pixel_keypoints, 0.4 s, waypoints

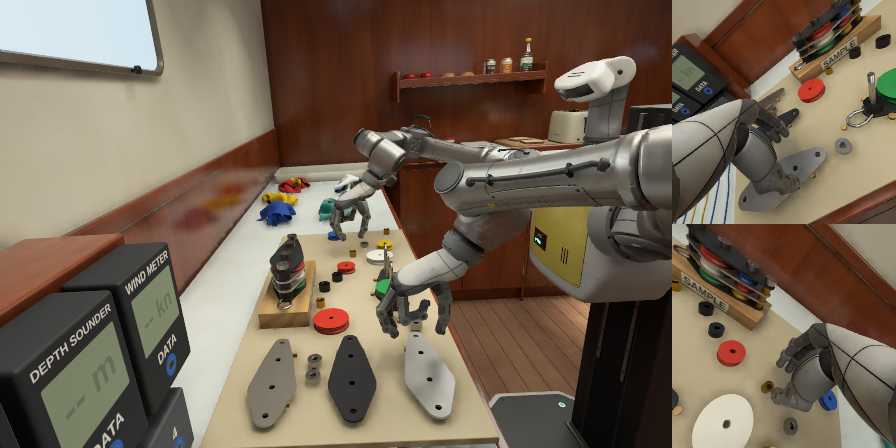R 44 29 1066, 6 95 31, -100 6 3, 32, tips 15 27 134, 26 74 135, 7 75 135, -11 43 71. L 135 173 650, 4 95 32, 100 -4 -2, 61, tips 12 -11 134, 26 -88 135, 7 -88 135, -11 -43 70. Base. Camera 1269, -6 -95 -32

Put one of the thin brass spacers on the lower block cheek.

R513452499526513499505515500t499499500i500501500m500500500r501500501 L594575389626679395554681396t497514500i500485500m500485500r500500500 B500500500
